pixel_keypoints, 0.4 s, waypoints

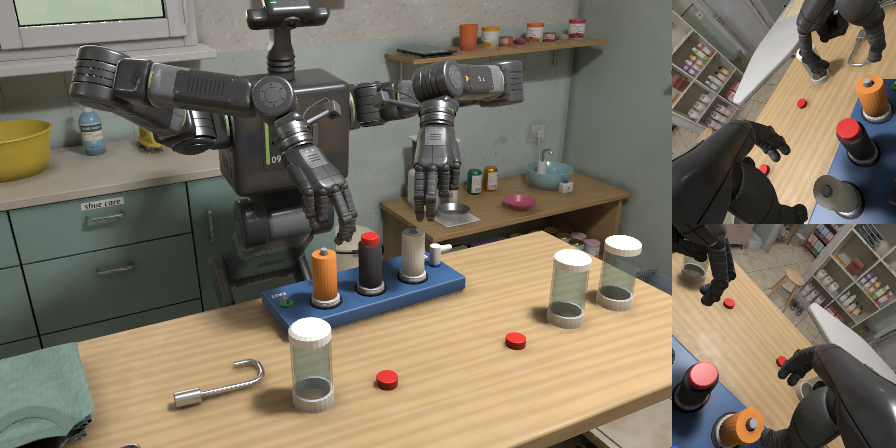R -12 7 1013, 4 92 38, 63 28 -73, 59, tips 15 10 124, 24 84 125, 6 84 126, -10 40 66, -21 39 60. L 157 -31 1083, 4 92 38, 16 -38 91, 59, tips 15 -10 124, 24 -84 126, 6 -84 125, -10 -40 66, -21 -39 60. Camera 576, -3 -92 -39

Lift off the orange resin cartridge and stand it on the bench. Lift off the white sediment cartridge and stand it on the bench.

R484434539472522538503545537t500501500i500500500m500500500r500500500l500500500 L579406534579488534576515532t500499500i500501500m500500500r500500500l500500500
